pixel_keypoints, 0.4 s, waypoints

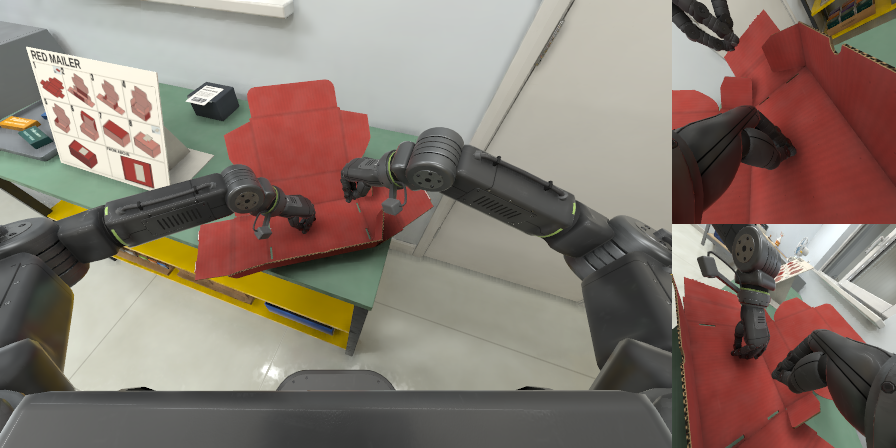R 29 -56 523, -17 49 86, -78 -60 19, 0, tips 11 41 102, 18 38 104, 3 42 105, -10 42 102, -24 44 92. L -78 13 617, 0 57 82, -91 35 -24, 0, tips 11 -40 102, 17 -37 104, 5 -40 104, -10 -42 103, -23 -69 92. Base. Head 0 54. Camera 1283, 0 -58 -81

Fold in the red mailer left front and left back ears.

R508434594509494566502485573t506526484i498486491m501490494r500501500l500501500 L461463514464512511471508511t506472481i497515491m499508496l500500500 B500500500 E500500
